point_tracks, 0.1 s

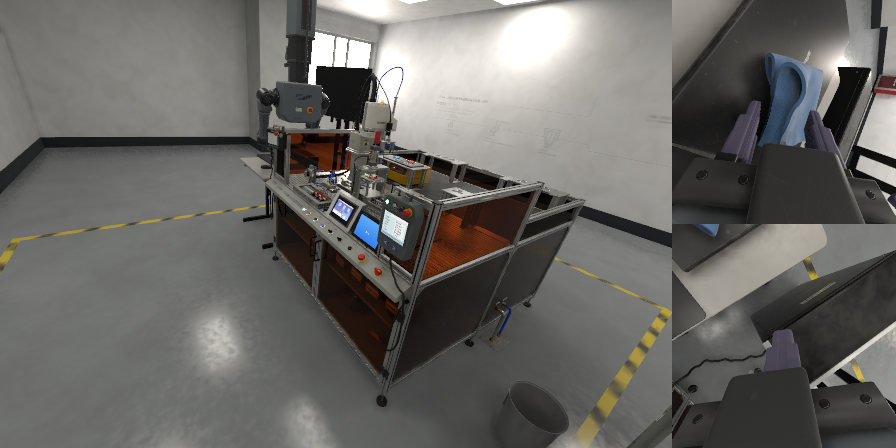R -351 -858 2943, -42 68 60, -17 -71 68, 0. L -614 -682 2831, -12 21 97, 35 -90 24, 52. Base. Camera 777, 10 -89 -44
0: (305.7, 131.4, 2.871)
1: (301.7, 141.9, 2.936)
2: (301.5, 140.9, 2.950)
10: (273.2, 150.0, 2.714)
11: (275.7, 152.5, 2.839)
12: (272.9, 158.5, 2.822)
base: (0.000, 0.000, 0.000)

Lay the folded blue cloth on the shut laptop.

10: (272.5, 147.7, 2.693)
11: (274.7, 151.7, 2.818)
12: (271.3, 157.3, 2.792)
